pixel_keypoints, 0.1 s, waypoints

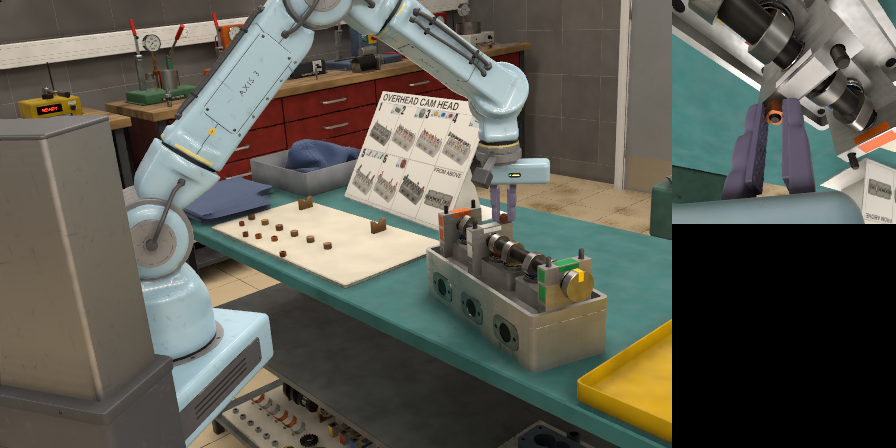R 268 -18 1143, 9 94 32, -96 0 28, 12. Base. Camera 535, -9 -94 -32

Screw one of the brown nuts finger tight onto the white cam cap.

R660375502668482501656480503 B500500500
